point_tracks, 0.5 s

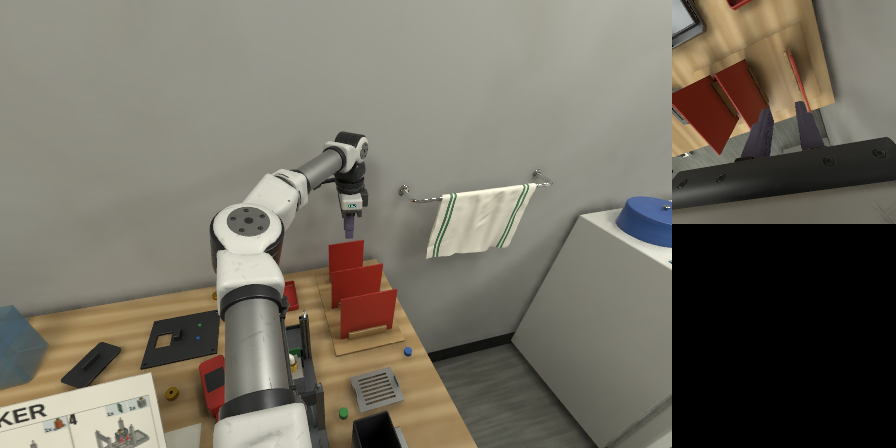R 33 15 792, 0 83 56, -9 -56 82, 28. Base. Camera 679, 0 -82 -57
0: (348.4, 188.3, 0.725)
1: (348.6, 234.0, 0.773)
2: (346.4, 223.7, 0.812)
base: (0.000, 0.000, 0.000)

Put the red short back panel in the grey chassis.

0: (345.9, 191.0, 0.757)
1: (347.1, 234.4, 0.806)
2: (342.6, 224.5, 0.844)
